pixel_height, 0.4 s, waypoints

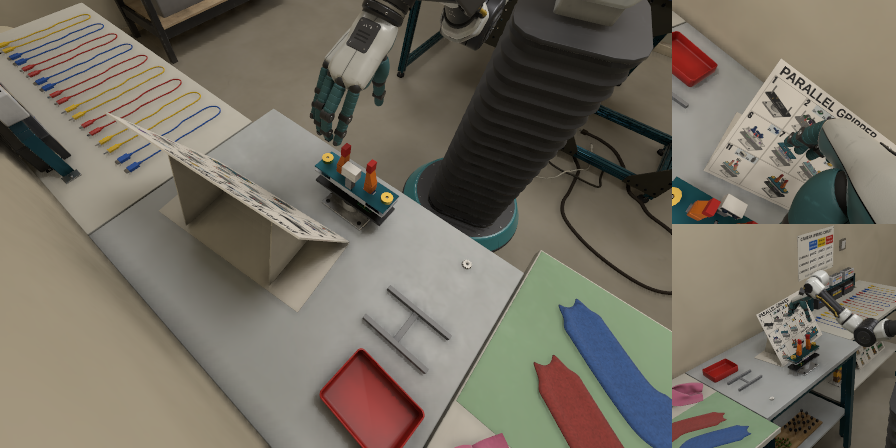R 43 348 401, 0 100 0, -65 0 -76, 96, tips 15 -12 123, 21 106 124, 4 106 125, -13 107 122, -28 104 102. Base. Camera 630, 2 87 50, 100 -2 0

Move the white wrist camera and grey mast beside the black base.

R353157184500500500500t500500500
